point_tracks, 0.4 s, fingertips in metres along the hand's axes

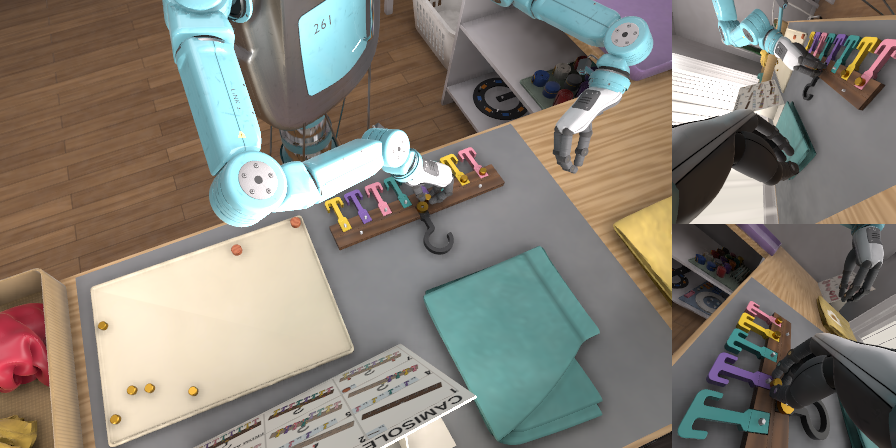R 199 -60 1003, 5 49 87, 100 -6 -2, 6, tips 15 35 124, 25 58 125, 6 56 125. L 455 -118 887, 21 83 51, 86 -41 31, 10, tips 15 -34 124, 21 -59 125, 4 -59 125. Base. Camera 880, -5 -49 -87
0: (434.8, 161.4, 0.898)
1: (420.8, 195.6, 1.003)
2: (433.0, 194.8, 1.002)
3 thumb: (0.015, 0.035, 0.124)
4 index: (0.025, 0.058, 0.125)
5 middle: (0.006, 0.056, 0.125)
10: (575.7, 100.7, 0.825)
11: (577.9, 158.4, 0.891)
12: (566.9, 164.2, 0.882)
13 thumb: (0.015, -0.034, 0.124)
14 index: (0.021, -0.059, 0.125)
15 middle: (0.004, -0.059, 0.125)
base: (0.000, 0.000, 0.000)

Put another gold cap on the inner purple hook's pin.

0: (435.3, 159.4, 0.893)
1: (422.8, 193.9, 0.997)
2: (432.1, 193.3, 0.997)
3 thumb: (0.016, 0.048, 0.120)
4 index: (0.023, 0.050, 0.122)
5 middle: (0.006, 0.049, 0.122)
10: (575.6, 100.7, 0.825)
11: (578.0, 158.4, 0.891)
12: (566.8, 164.2, 0.882)
